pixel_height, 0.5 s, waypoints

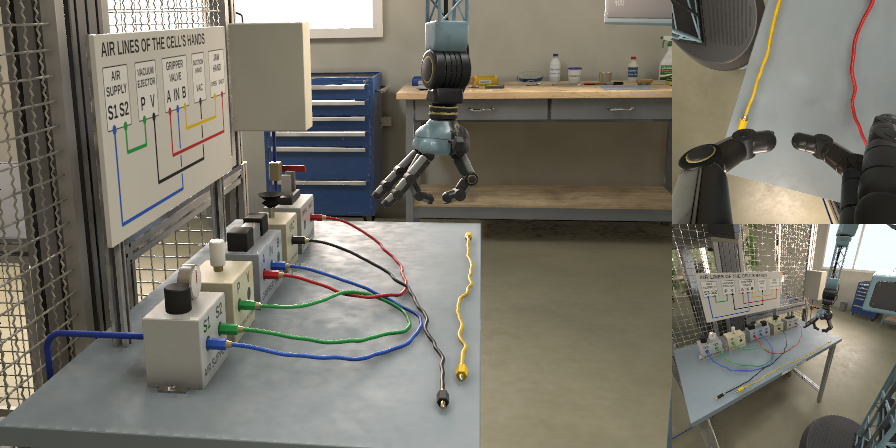R 208 397 1782, -5 100 -1, -98 -6 -20, 18, tips 0 -22 157, 30 119 162, 0 20 160, -30 125 157. Base. Camera 493, -1 24 97, 100 2 0

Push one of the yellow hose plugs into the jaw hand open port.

R467212061500540496500t500500500i500506494m500500500r500500500 B500500500
